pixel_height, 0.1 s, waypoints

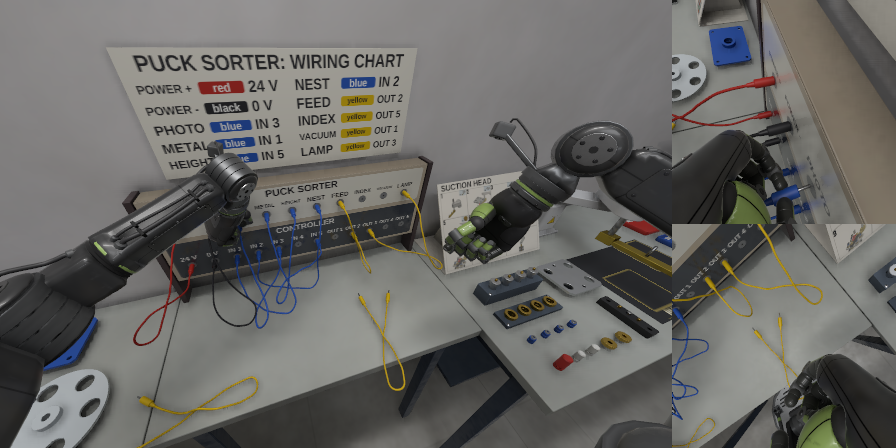R 189 279 310, -83 48 -29, 31 82 48, 13, tips 17 27 107, 17 67 108, 7 44 74, -10 40 66, -21 39 60. L -239 361 476, 18 77 61, 87 -42 27, 1, tips 17 -35 106, 19 -56 108, 7 -46 62, -10 -43 56, -22 -42 50. Base. Head -17 36. Camera 609, 0 59 81, 100 0 0

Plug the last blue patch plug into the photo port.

R444248330501500500501t500500500i500501500m500500500r500500500l500500499 L240225252499497499499t501493496i502510494m500501501r500500500l500500501 B500500500 E503500
